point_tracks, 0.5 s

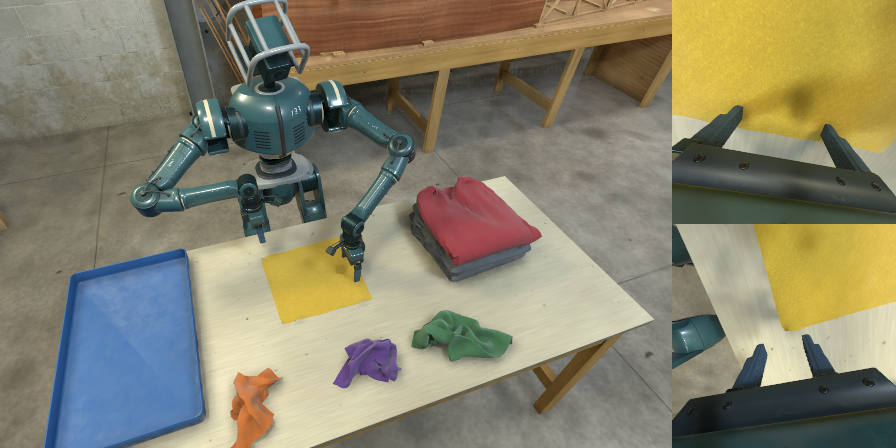R -264 37 1421, 8 76 65, 32 60 -74, 50. L 52 152 1452, -1 72 70, -34 -66 67, 109. Base. Camera 1938, 0 -71 -70
0: (252.4, 206.7, 1.343)
1: (257.9, 227.5, 1.447)
2: (261.5, 239.7, 1.395)
10: (350.7, 242.4, 1.368)
11: (343.1, 252.5, 1.495)
12: (356.3, 278.8, 1.409)
base: (0.000, 0.000, 0.000)

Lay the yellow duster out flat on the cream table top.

0: (252.5, 206.8, 1.343)
1: (257.9, 227.5, 1.447)
2: (261.6, 239.8, 1.395)
10: (355.7, 241.9, 1.374)
11: (347.9, 252.0, 1.501)
12: (361.4, 278.1, 1.414)
